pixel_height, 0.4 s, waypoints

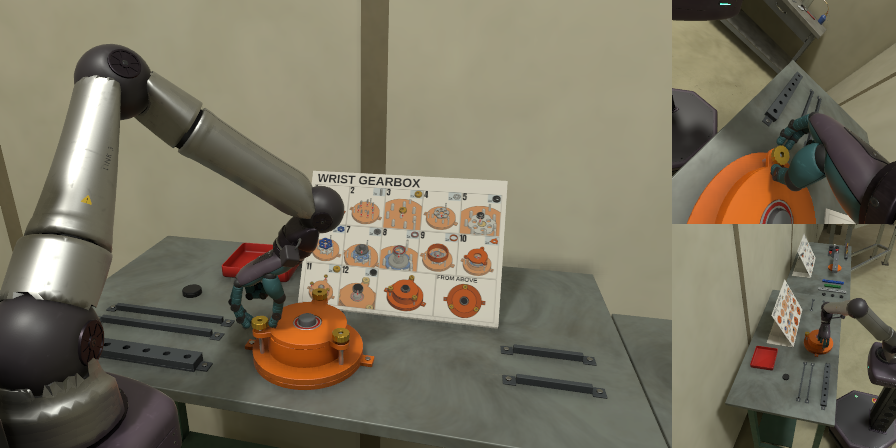R -142 496 807, 1 100 0, -99 1 17, 30, tips 15 24 124, 24 69 125, 6 69 125, -10 40 65, -22 39 59. Base. Camera 586, -1 36 93, 100 1 0

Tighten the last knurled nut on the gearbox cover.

R259319090499396501492t500504500i500497500m501496500r500500501l500500500 B500500500
